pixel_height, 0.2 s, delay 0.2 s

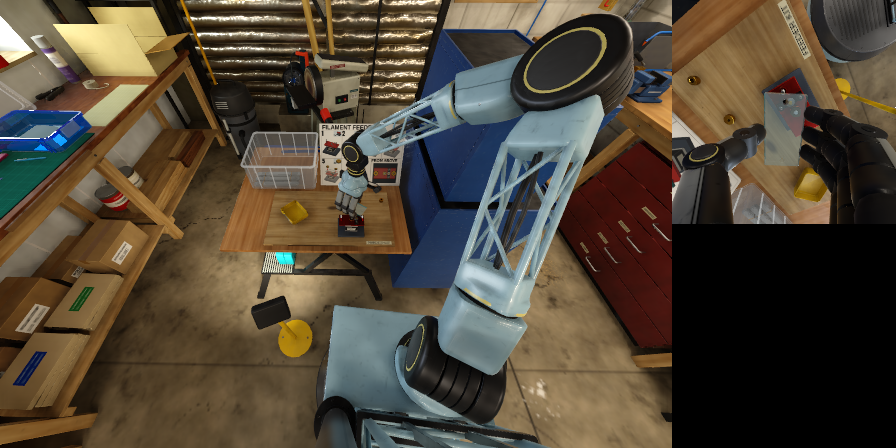R 70 715 599, 0 100 0, -57 0 -82, 47, tips 0 -36 175, 30 34 178, 0 34 178, -30 34 178. Camera 870, 0 82 57, 100 0 0

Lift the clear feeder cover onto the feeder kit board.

R352196139500583500484t500515496i500492498m500489498r500490498
